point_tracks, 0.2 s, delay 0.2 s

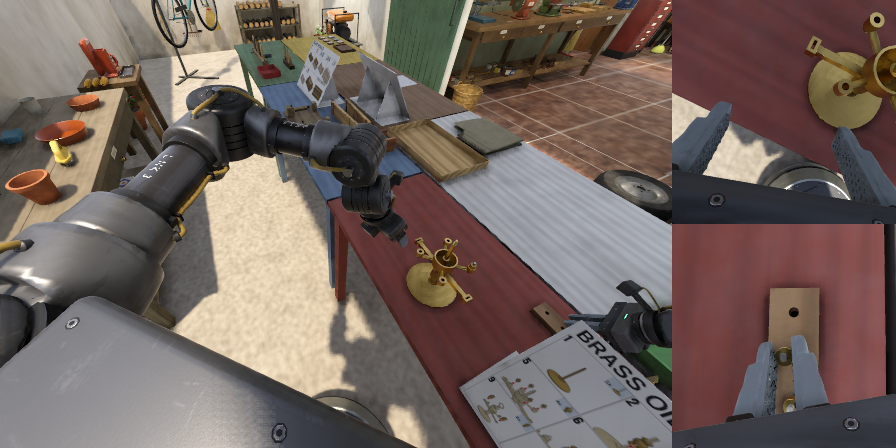R 599 246 626, -30 27 92, 80 -45 39, 14. L 135 18 631, 38 35 86, 62 59 -52, 84. Base. Camera 699, 0 -66 -75
0: (641.1, 326.1, 0.516)
1: (570.3, 324.9, 0.620)
2: (576.1, 316.8, 0.633)
10: (377.0, 211.6, 0.528)
11: (403.9, 242.9, 0.604)
12: (374.0, 218.0, 0.658)
base: (0.000, 0.000, 0.000)

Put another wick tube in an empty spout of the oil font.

0: (618.2, 305.6, 0.499)
1: (549.9, 309.6, 0.600)
2: (552.2, 303.8, 0.610)
10: (376.8, 211.6, 0.529)
11: (403.8, 242.9, 0.604)
12: (373.9, 218.0, 0.658)
